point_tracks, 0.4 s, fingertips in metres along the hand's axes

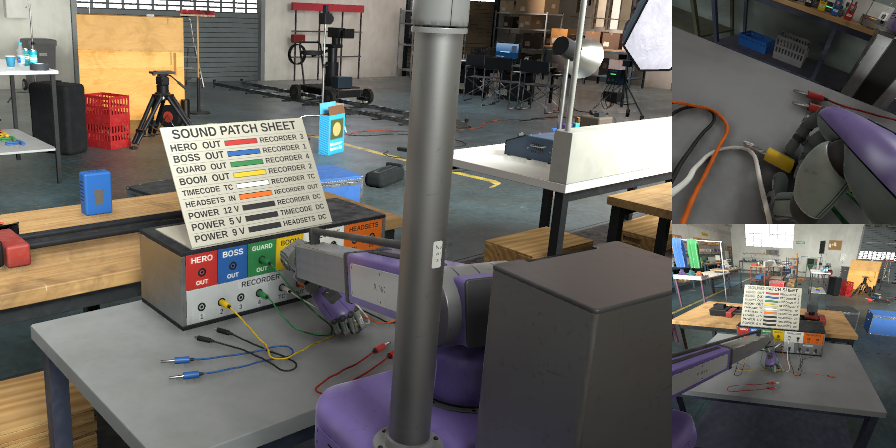R 39 263 1803, 26 83 49, 63 24 -74, 10, tips 17 27 104, 18 68 105, 6 36 87, -9 31 78, -18 32 70. Base. Camera 751, 4 -96 -28
0: (338.4, 292.0, 1.744)
1: (347.0, 328.6, 1.814)
2: (355.0, 332.9, 1.792)
3 thumb: (0.017, 0.027, 0.104)
4 index: (0.018, 0.068, 0.105)
5 middle: (0.006, 0.036, 0.087)
6 ring: (-0.009, 0.031, 0.078)
7 little: (-0.018, 0.032, 0.070)
base: (0.000, 0.000, 0.000)

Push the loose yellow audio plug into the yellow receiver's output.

0: (338.7, 291.8, 1.745)
1: (347.5, 328.6, 1.813)
2: (354.7, 332.5, 1.793)
3 thumb: (0.018, 0.030, 0.104)
4 index: (0.018, 0.065, 0.105)
6 ring: (-0.009, 0.031, 0.077)
7 little: (-0.018, 0.031, 0.070)
